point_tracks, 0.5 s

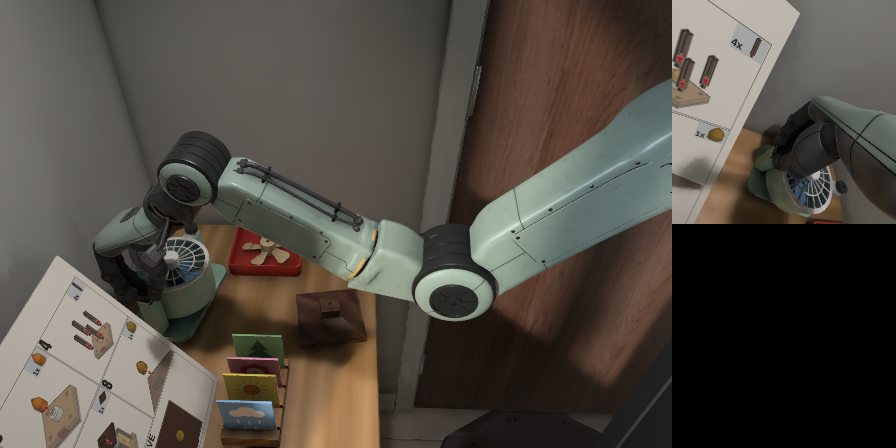R -290 98 751, 0 76 65, -96 -19 22, 13, tips 20 40 149, 31 73 150, 8 72 150, -13 52 67. Base. Camera 1426, 0 -76 -65
0: (121.5, 227.9, 0.673)
1: (153.2, 290.1, 0.747)
2: (134.2, 285.3, 0.755)
3: (0.020, 0.040, 0.149)
4: (0.031, 0.073, 0.150)
5: (0.008, 0.072, 0.150)
6: (-0.013, 0.052, 0.067)
base: (0.000, 0.000, 0.000)

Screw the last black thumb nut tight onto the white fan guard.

0: (121.1, 228.5, 0.672)
1: (148.5, 290.2, 0.747)
2: (138.4, 285.6, 0.755)
3: (0.021, 0.051, 0.146)
4: (0.030, 0.068, 0.149)
5: (0.008, 0.068, 0.148)
6: (-0.014, 0.051, 0.068)
